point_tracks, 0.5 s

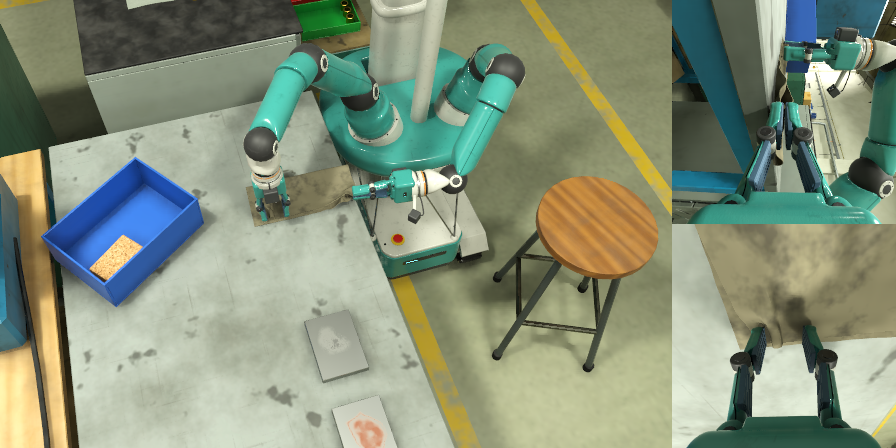R -145 -29 1634, 5 59 81, 98 -20 9, 40. L 54 -76 1672, -99 14 -5, -4 -58 -82, 2. Camera 2222, 1 -56 -83
0: (266.9, 178.1, 1.538)
1: (261.1, 213.3, 1.632)
2: (286.0, 208.1, 1.637)
10: (406.1, 184.8, 1.678)
11: (357.2, 188.8, 1.663)
12: (357.4, 194.3, 1.681)

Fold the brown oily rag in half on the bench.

0: (261.6, 181.2, 1.536)
1: (256.2, 216.1, 1.630)
2: (281.1, 210.9, 1.635)
10: (405.8, 185.2, 1.679)
11: (356.9, 189.6, 1.666)
12: (357.1, 194.7, 1.683)
